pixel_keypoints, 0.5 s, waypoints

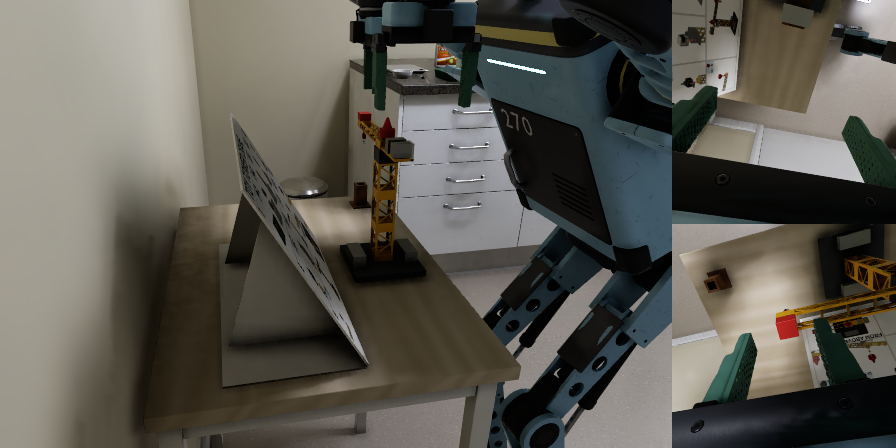R 71 -264 982, -1 92 40, 20 39 -90, 51. L 118 -170 702, 0 92 39, 98 -7 18, 110. Base. Camera 456, 1 -92 -40

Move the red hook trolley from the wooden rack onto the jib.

R553158490540255517560266462 L592170501
